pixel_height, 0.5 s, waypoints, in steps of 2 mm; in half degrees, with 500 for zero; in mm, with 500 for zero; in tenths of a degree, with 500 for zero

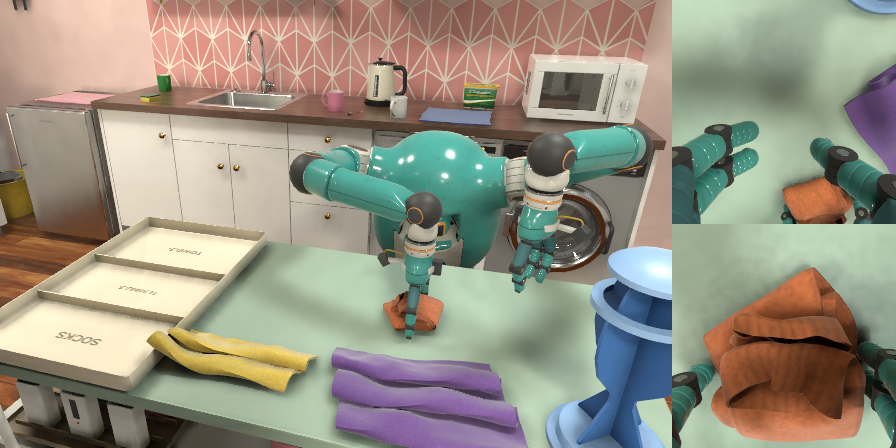R 170 590 865, 1 100 1, 28 -1 96, 108, tips 0 -63 147, 12 62 148, -12 62 148. L 354 454 780, 2 100 3, -72 3 -69, 38, tips 0 28 145, 12 -27 147, -12 -27 147. Base. Camera 1408, 0 41 91, 100 -1 0

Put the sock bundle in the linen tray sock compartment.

R413312409500500500440t500533499i500473500m500473500 L527277477500500500499t500499500i500500500
